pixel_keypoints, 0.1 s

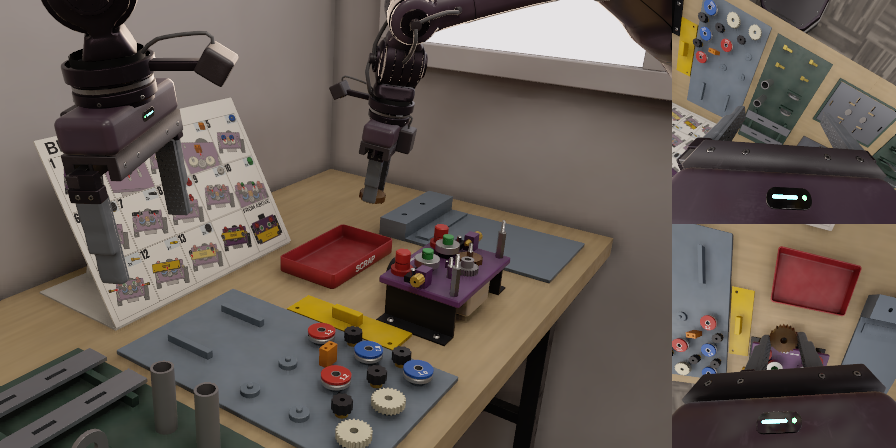R 62 -56 1114, -16 88 45, 32 -38 87, 39. L -163 7 597, 8 89 46, -23 46 -86, 110. Base. Camera 541, 3 -93 -38

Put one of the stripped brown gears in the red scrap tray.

R526369534502474541516458532 L281310499 B500500500
